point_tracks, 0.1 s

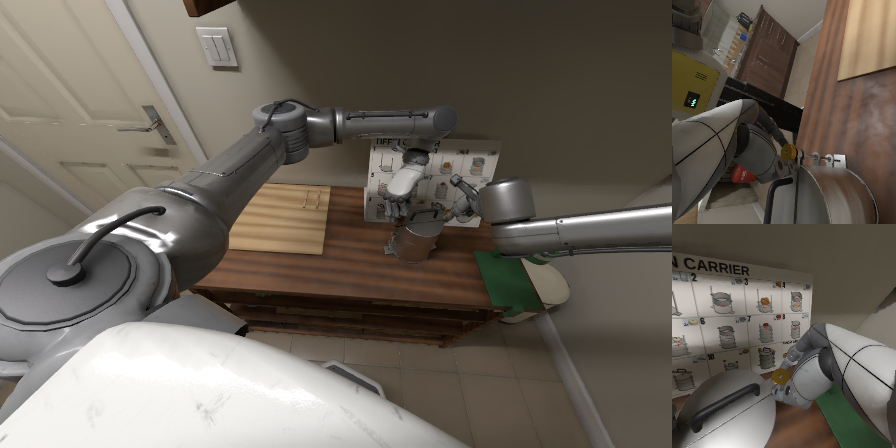R 331 -32 646, -24 41 88, 71 -55 45, 12, tips 15 30 134, 16 70 136, 7 48 71, -11 45 64. L 180 -19 634, 24 78 58, 71 -55 44, 11, tips 15 -32 134, 17 -70 135, 7 -48 68, -11 -46 60. Base. Head 25 51. Camera 660, 0 -63 -78
0: (484.1, 189.4, 0.540)
1: (447.0, 214.8, 0.638)
2: (452.4, 208.9, 0.653)
3: (0.015, 0.030, 0.134)
4: (0.016, 0.070, 0.136)
5: (0.007, 0.048, 0.071)
6: (-0.011, 0.045, 0.064)
10: (394.8, 178.2, 0.564)
11: (401.8, 213.2, 0.641)
12: (395.3, 219.1, 0.627)
13: (0.015, -0.032, 0.134)
14: (0.017, -0.070, 0.135)
15: (0.007, -0.048, 0.068)
16: (-0.011, -0.046, 0.060)
base: (0.000, 0.000, 0.000)
head: (0.440, 0.890)

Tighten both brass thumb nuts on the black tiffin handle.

0: (483.9, 189.1, 0.540)
1: (446.7, 214.8, 0.638)
2: (452.3, 208.6, 0.654)
3: (0.015, 0.029, 0.134)
4: (0.016, 0.071, 0.136)
5: (0.006, 0.048, 0.071)
10: (395.0, 178.3, 0.564)
11: (402.1, 213.1, 0.641)
12: (395.3, 219.3, 0.627)
13: (0.015, -0.030, 0.134)
14: (0.017, -0.071, 0.136)
